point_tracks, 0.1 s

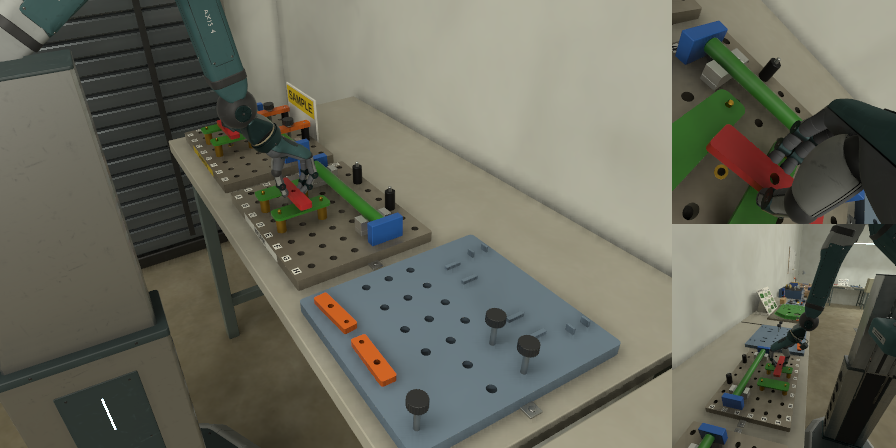R -91 -77 1175, 1 85 52, 88 -25 39, 23, tips 15 25 124, 24 63 125, 7 63 125. Base. Camera 1529, -6 -84 -54
0: (290.6, 136.4, 1.113)
1: (284.5, 190.0, 1.167)
2: (302.5, 185.6, 1.183)
3: (0.015, 0.025, 0.124)
4: (0.024, 0.063, 0.125)
5: (0.007, 0.063, 0.125)
base: (0.000, 0.000, 0.000)

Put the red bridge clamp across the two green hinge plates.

0: (290.8, 136.1, 1.111)
1: (287.7, 189.0, 1.168)
2: (299.6, 186.1, 1.179)
3: (0.017, 0.042, 0.119)
4: (0.023, 0.054, 0.123)
5: (0.006, 0.054, 0.121)
base: (0.024, 0.000, 0.000)
